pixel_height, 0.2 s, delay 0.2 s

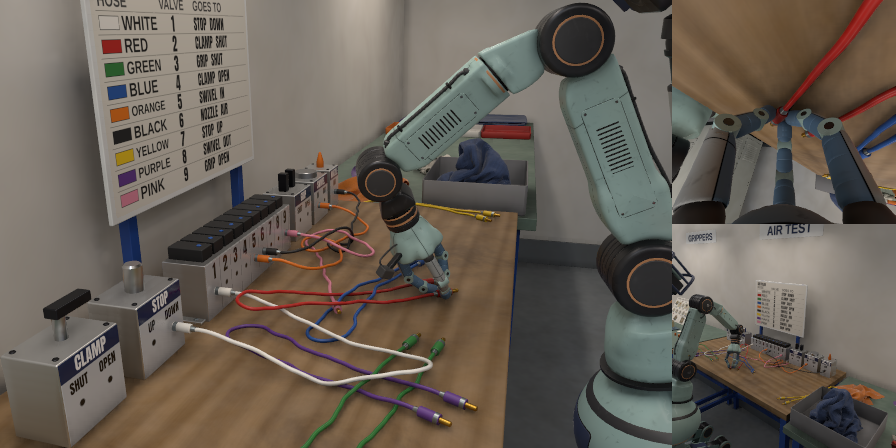R 182 444 1014, 46 87 17, -28 -3 96, 10, tips 0 -19 148, 8 6 146, -8 6 147. Base. Camera 461, 0 30 95, 100 1 0

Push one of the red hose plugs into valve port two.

R438287015500500500506t500520487i474484479m528483478 B500500500
